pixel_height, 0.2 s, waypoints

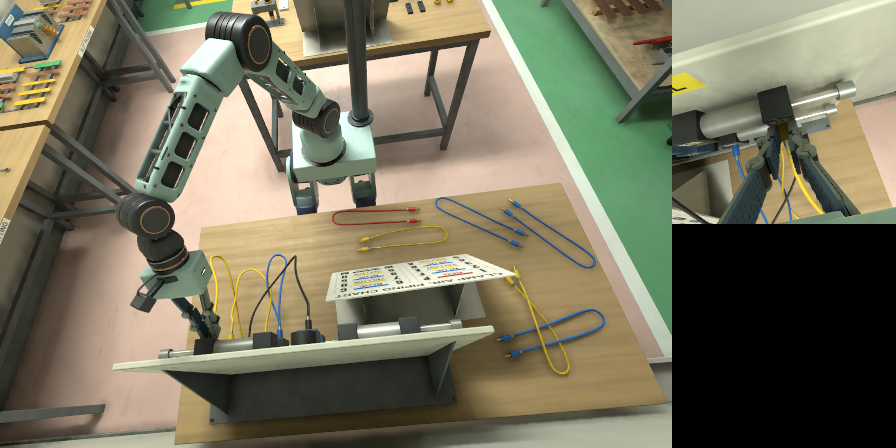R -340 659 104, 5 87 -50, -100 1 -9, 13. Base. Camera 967, -10 89 45, 99 11 0

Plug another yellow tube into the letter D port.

R208328308500500500487 B500500500
